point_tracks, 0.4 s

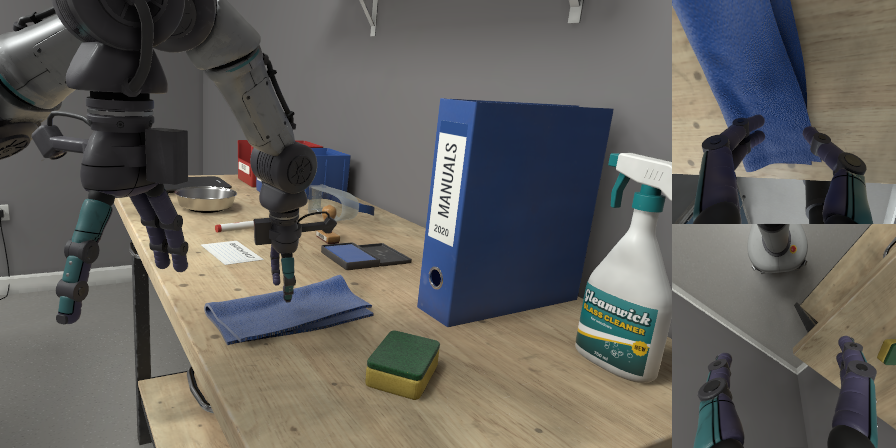R -135 35 356, -6 96 26, 31 -23 92, 83, tips 0 -50 96, 8 49 97, -8 49 97. L -69 83 734, -3 91 42, 25 41 -87, 31, tips 0 21 96, 8 -21 97, -8 -21 97. Camera 337, 6 -96 -26
0: (119.1, 87.2, 0.325)
1: (65.5, 306.6, 0.308)
2: (172.5, 255.1, 0.403)
3: (0.000, -0.050, 0.096)
4: (0.008, 0.049, 0.097)
5: (-0.008, 0.049, 0.097)
10: (283.1, 202.0, 0.684)
11: (287.2, 294.8, 0.712)
12: (280.6, 275.3, 0.757)
13: (0.000, 0.021, 0.096)
14: (0.008, -0.021, 0.097)
15: (-0.008, -0.021, 0.097)

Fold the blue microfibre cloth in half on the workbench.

0: (119.0, 87.2, 0.325)
1: (65.4, 306.8, 0.308)
2: (172.4, 255.2, 0.403)
10: (314.7, 197.8, 0.714)
11: (326.9, 284.5, 0.749)
12: (307.5, 266.6, 0.790)
13: (0.000, 0.023, 0.096)
14: (0.008, -0.022, 0.097)
15: (-0.008, -0.023, 0.097)
